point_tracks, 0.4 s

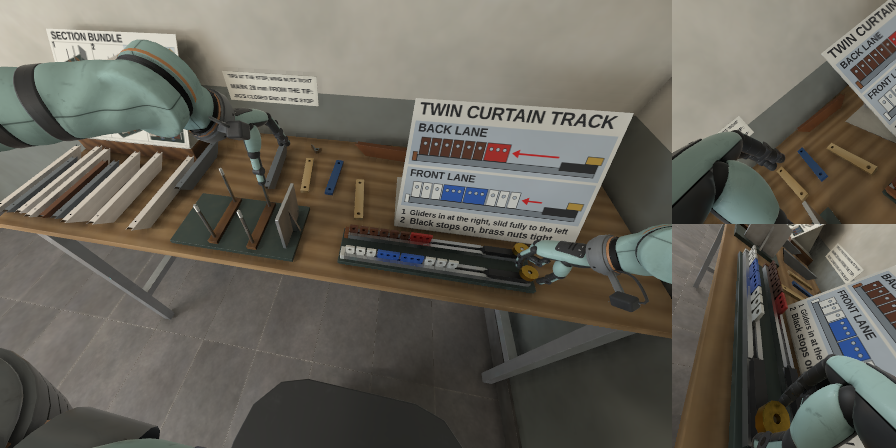R 400 99 546, 2 63 78, -63 -60 49, 19, tips 14 18 105, 12 62 106, 5 37 58. L -109 -113 462, 25 59 77, -28 81 -52, 81, tips 13 10 103, 18 -87 105, 4 -89 105. Base. Head 12 46. Camera 551, -2 -62 -78
0: (569.1, 237.0, 0.452)
1: (539.6, 277.8, 0.536)
2: (520.8, 264.8, 0.556)
3: (0.014, 0.018, 0.105)
4: (0.012, 0.062, 0.106)
5: (0.005, 0.037, 0.058)
10: (235.2, 90.9, 0.370)
11: (260.1, 178.6, 0.436)
12: (283.2, 139.2, 0.489)
13: (0.013, 0.010, 0.103)
14: (0.018, -0.087, 0.105)
15: (0.004, -0.089, 0.105)
base: (0.000, 0.000, 0.000)
head: (0.201, 0.800)

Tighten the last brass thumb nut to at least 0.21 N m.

0: (569.0, 236.9, 0.452)
1: (537.3, 276.1, 0.539)
2: (522.9, 266.2, 0.553)
3: (-0.004, 0.025, 0.104)
4: (0.030, 0.055, 0.105)
5: (0.005, 0.037, 0.057)
10: (235.3, 90.9, 0.370)
11: (260.2, 178.6, 0.436)
12: (283.3, 139.2, 0.489)
13: (0.013, 0.010, 0.104)
14: (0.018, -0.089, 0.105)
15: (0.004, -0.090, 0.105)
head: (0.204, 0.799)
